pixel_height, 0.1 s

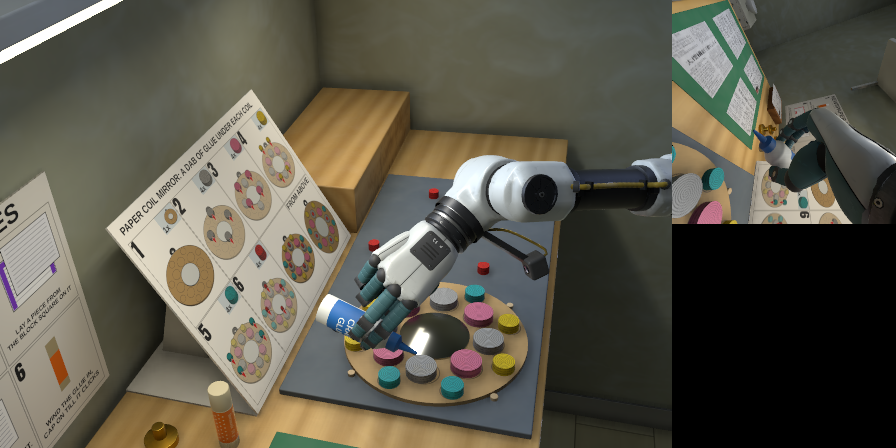R 1 560 661, -64 77 2, -38 -30 -87, 29, tips 15 21 124, 24 65 125, 7 66 125, -10 43 56, -22 42 51. Base. Camera 684, -4 53 85, 100 7 0

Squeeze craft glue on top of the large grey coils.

R374327123516492511485t502523495i498491497m499488496r500499500l500500500 B500500500
